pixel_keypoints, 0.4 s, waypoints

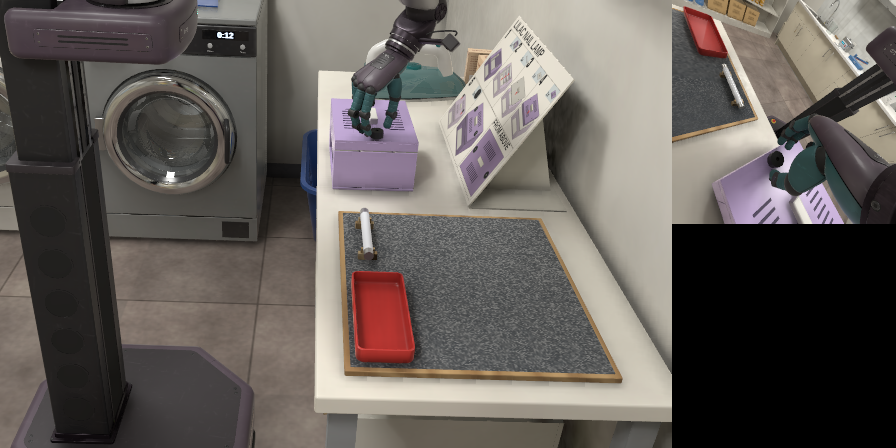R 77 -188 1425, -5 86 50, -80 27 -54, 39, tips 15 20 124, 24 74 126, 6 74 126, -10 40 66, -21 39 60. Base. Camera 685, 5 -86 -50

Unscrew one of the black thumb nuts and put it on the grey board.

R544266502553359490525355515t500500500i500500500m500500500r500500500l500500500 B500500500
